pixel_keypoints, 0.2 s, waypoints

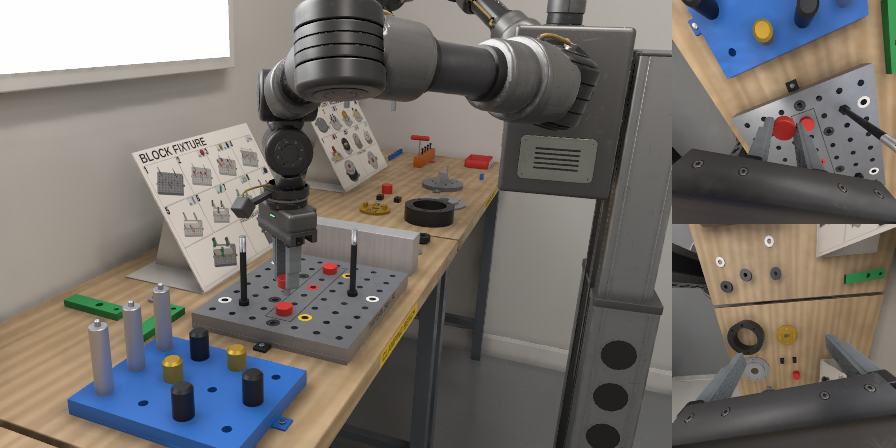R 87 -305 1563, -3 95 32, -97 -10 22, 110. L -79 85 978, -3 95 31, -53 -28 80, 29. Base. Camera 514, 3 -95 -32

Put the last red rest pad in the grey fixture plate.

R535249500 L461455560456551552466562564
